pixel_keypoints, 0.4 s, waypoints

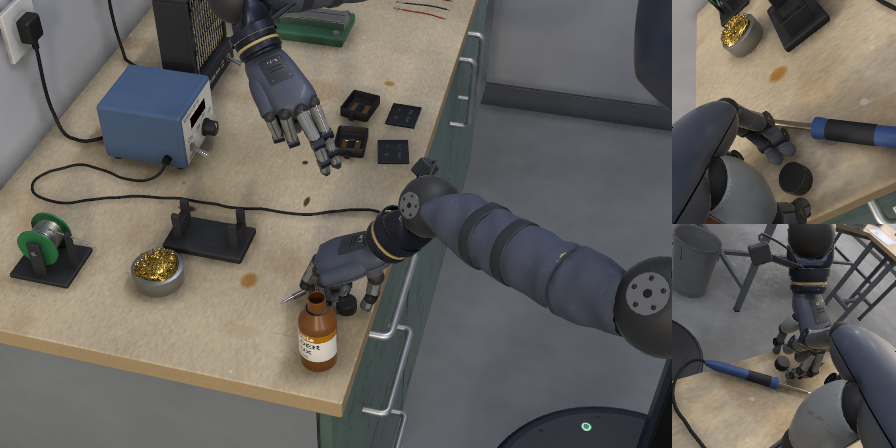R -32 -109 1292, 24 75 62, 40 50 -77, 96, tips 15 -12 123, 23 105 124, 6 106 125, -10 40 66, -22 39 60. L 13 100 1259, 1 74 67, 98 13 -17, 38, tips 15 -20 125, 23 -74 126, 6 -73 126, -10 -40 64, -22 -40 58. Camera 941, -1 -74 -67

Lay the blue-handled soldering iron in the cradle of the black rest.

R457272498463359496495411503t500509501i500486501m500490500r500500500l500500500 L517451461538561464497553463t500500500i500500500m500500500r500500502l500501501
